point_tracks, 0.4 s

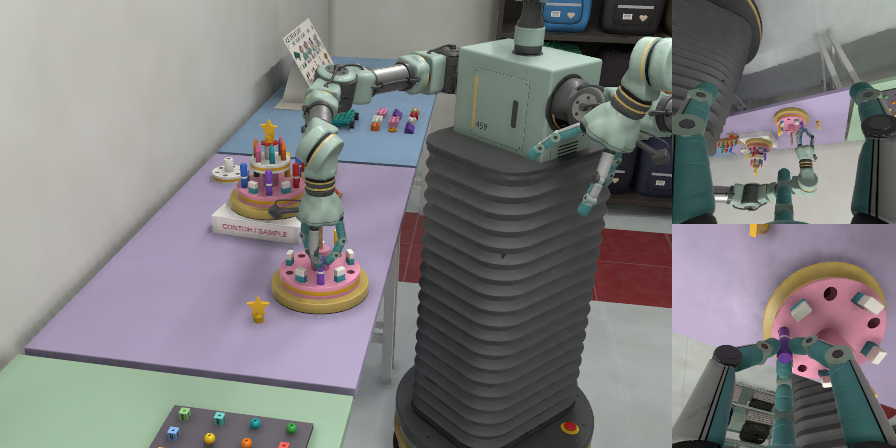R -32 72 1543, 0 91 42, 28 -40 87, 12, tips 0 -13 146, 12 7 146, -12 7 146. L 413 -77 1315, -37 73 58, -4 61 -79, 142, tips 0 82 147, 71 -41 147, -71 -41 147. Base. Camera 831, 1 -90 -43
0: (319.1, 204.1, 1.492)
1: (317.1, 261.8, 1.529)
2: (321.7, 254.9, 1.557)
3: (0.000, -0.013, 0.146)
4: (0.012, 0.007, 0.146)
5: (-0.012, 0.007, 0.146)
10: (614.1, 123.0, 1.246)
11: (583.7, 206.4, 1.251)
12: (564.4, 153.4, 1.379)
13: (0.000, 0.082, 0.147)
14: (0.071, -0.041, 0.147)
15: (-0.071, -0.041, 0.147)
base: (0.000, 0.000, 0.000)

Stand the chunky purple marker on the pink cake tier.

0: (319.1, 204.1, 1.492)
1: (316.3, 262.9, 1.525)
2: (322.3, 253.9, 1.561)
3: (0.000, -0.017, 0.147)
4: (0.017, 0.010, 0.146)
5: (-0.016, 0.009, 0.146)
10: (614.1, 123.2, 1.246)
11: (583.7, 206.6, 1.251)
12: (564.5, 153.5, 1.379)
